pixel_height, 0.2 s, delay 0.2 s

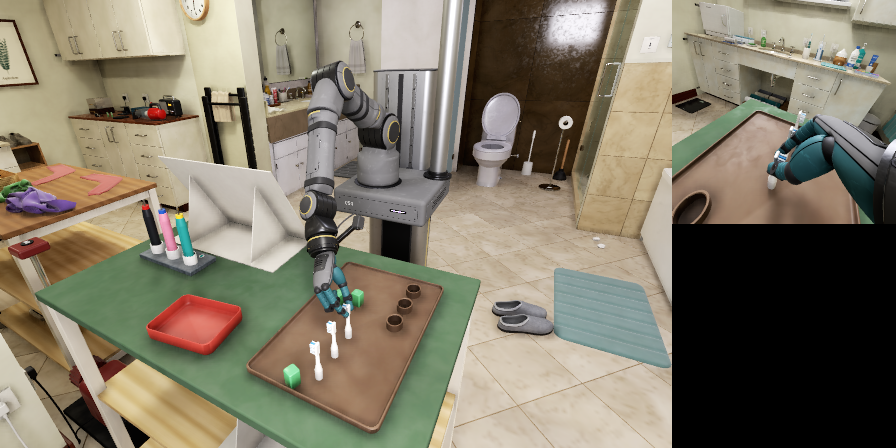R 3 434 527, 49 83 -26, -47 0 -88, 2, tips 13 28 105, 13 49 106, 6 36 62. Base. Camera 507, -2 43 90, 100 4 0

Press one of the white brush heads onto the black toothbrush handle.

R345306078500500500498t502519493i503482492m500500495 B500500500
